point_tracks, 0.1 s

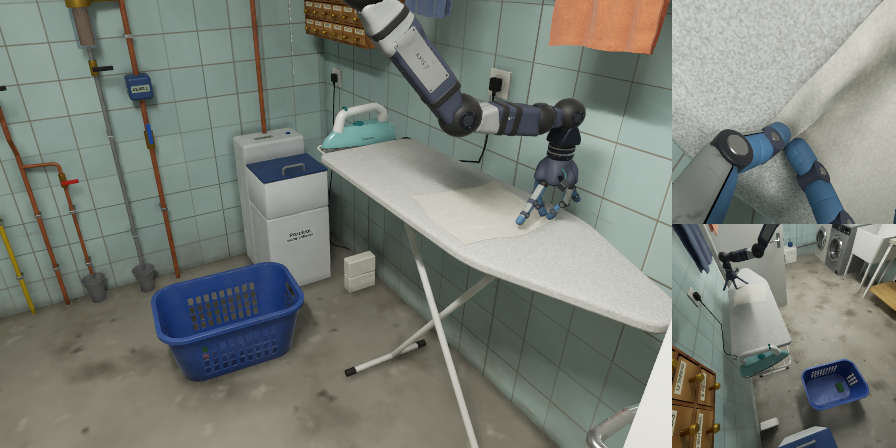R 533 -28 1237, 3 88 47, -53 -39 75, 0, tips 0 -5 148, 110 0 133, 0 12 148, -110 0 133. Base. Camera 1466, -2 -88 -47
0: (556.5, 167.2, 1.181)
1: (551.2, 213.5, 1.230)
2: (544.2, 210.5, 1.245)
3: (0.000, -0.005, 0.148)
4: (0.110, 0.000, 0.133)
5: (0.000, 0.012, 0.148)
6: (-0.110, 0.000, 0.133)
base: (0.000, 0.000, 0.000)

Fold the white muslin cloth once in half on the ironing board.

0: (555.6, 168.2, 1.183)
1: (550.2, 214.4, 1.232)
2: (543.3, 211.5, 1.247)
3: (0.000, 0.003, 0.142)
4: (0.107, 0.000, 0.135)
5: (0.000, -0.004, 0.140)
6: (-0.108, 0.000, 0.135)
